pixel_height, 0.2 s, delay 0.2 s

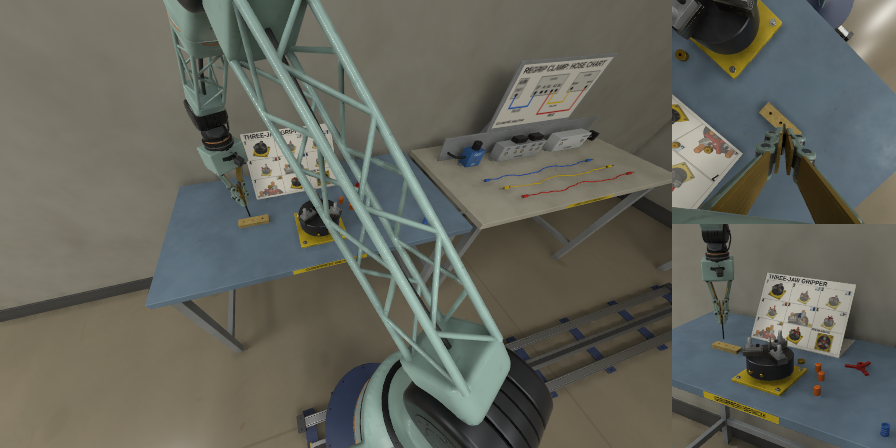R -374 604 672, 0 100 0, -63 0 -78, 5. Camera 745, 0 74 67, 100 0 0

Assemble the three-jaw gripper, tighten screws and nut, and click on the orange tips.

R261195175500499500495
